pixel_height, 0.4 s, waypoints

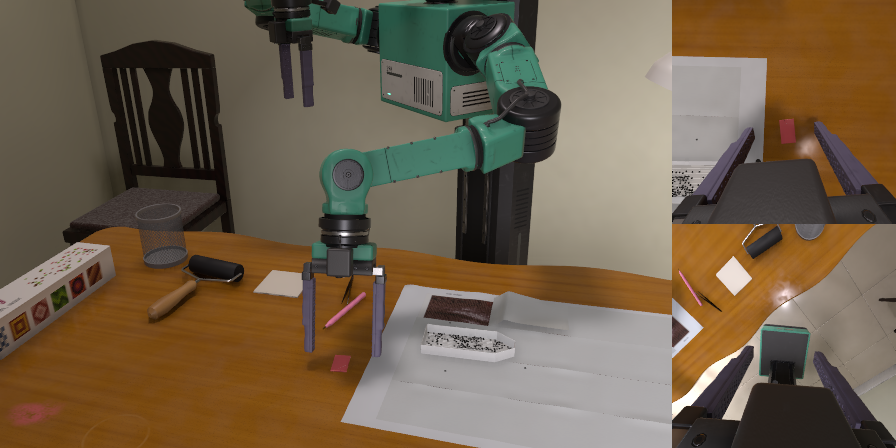R -81 232 1160, 0 100 0, -45 0 89, 80. L -14 481 720, -6 95 -32, -98 0 19, 80. Camera 513, -2 39 92, 100 5 0

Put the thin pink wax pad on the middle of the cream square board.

R298095281500500500500 L337344031498499500500
